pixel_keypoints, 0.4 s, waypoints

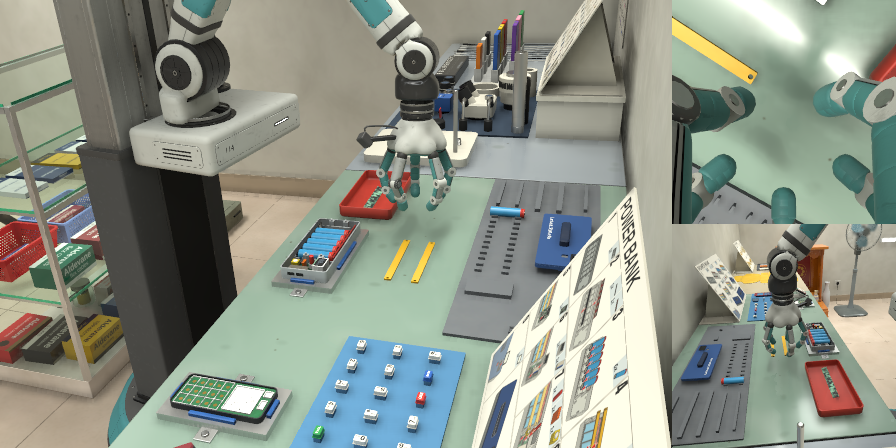R 149 -50 1248, 4 93 36, 64 -29 71, 69, tips 0 -42 146, 41 -14 147, 25 35 147, -25 34 146, -40 -13 147. Base. Camera 1343, -7 -90 -44

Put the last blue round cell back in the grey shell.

R663348521655452516665428528t500500500i500500500m501501500r500500501l501500500 B500500500
